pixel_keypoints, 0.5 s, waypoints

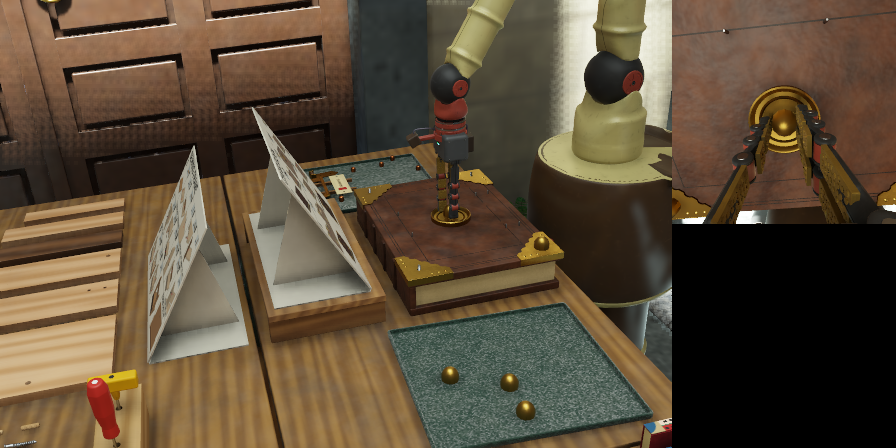R 253 -41 1646, 7 88 46, -17 -44 88, 28. Base. Camera 1720, -7 -88 -46

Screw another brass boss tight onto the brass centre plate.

R613399501615479504612468499 B500500500
